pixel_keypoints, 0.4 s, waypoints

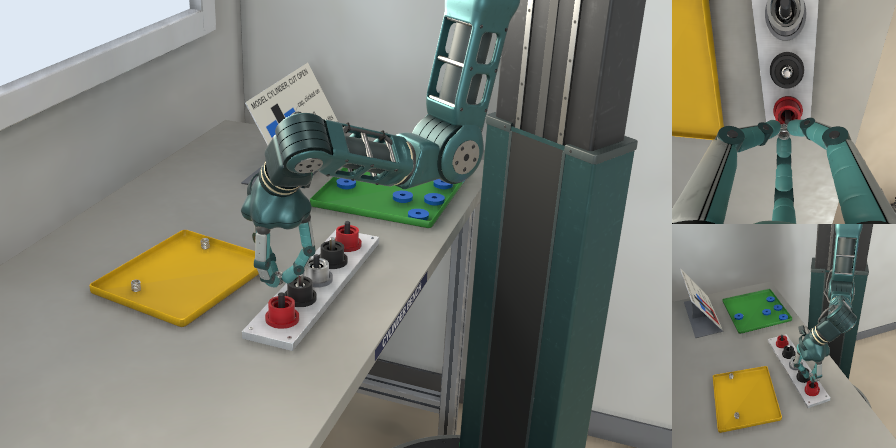R -87 74 1340, -1 90 45, 58 37 -73, 10, tips 0 -13 152, 12 7 152, -11 6 152. Base. Camera 1576, 1 -90 -45

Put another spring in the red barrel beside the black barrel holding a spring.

R443469499441573496447582502t500508496i490495495m510494495 B500500500
